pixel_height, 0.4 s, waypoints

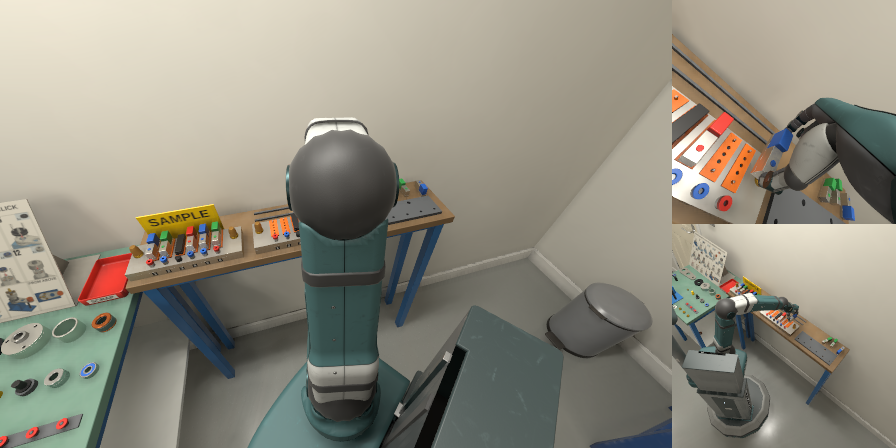R -25 488 635, 11 99 4, -19 -1 98, 43, tips 15 8 124, 15 87 125, 7 45 63. Base. Head -53 44. Camera 600, 0 69 72, 100 0 0

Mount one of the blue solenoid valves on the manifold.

R315206084499491500485t501521498i502479498m500500500 B500500500
